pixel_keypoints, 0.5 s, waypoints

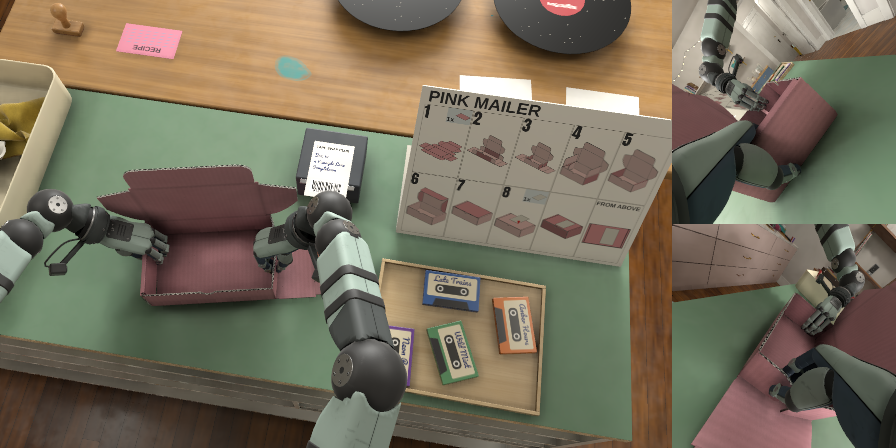R -108 78 1115, 0 53 85, -99 -10 6, 0, tips 13 35 103, 17 43 104, 2 45 105, -10 39 101. L -336 63 1146, 20 41 89, -98 -1 22, 5, tips 12 -31 104, 18 -50 105, 3 -48 104, -11 -47 101. Base. Camera 1100, 1 -38 -92

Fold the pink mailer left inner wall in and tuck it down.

R433514502444567501434566502t500499500i500501500m499501500r500501500 L285511500312549499323550500t500489496i500504498m500503499r500501499 B500500500
